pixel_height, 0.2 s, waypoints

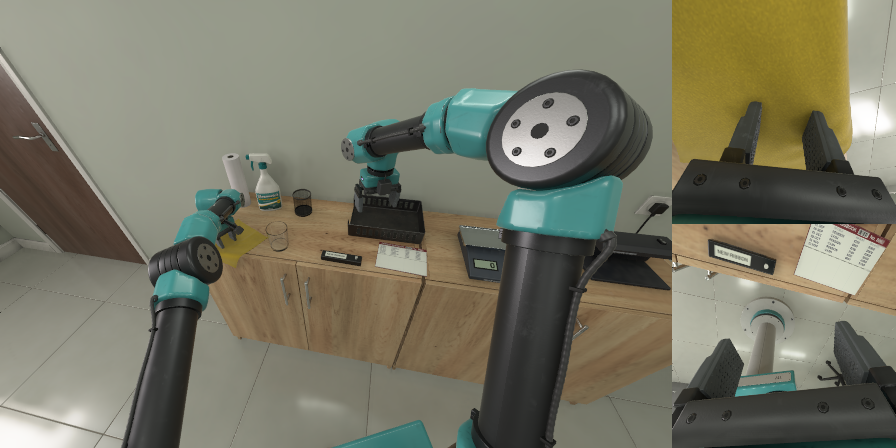R 116 426 598, 0 100 0, 97 0 24, 94. L -434 697 722, 1 100 0, -62 1 -78, 44. Camera 711, 0 65 76, 100 0 0

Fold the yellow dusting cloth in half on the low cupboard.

R375202284500500500460 L226240010500498501500
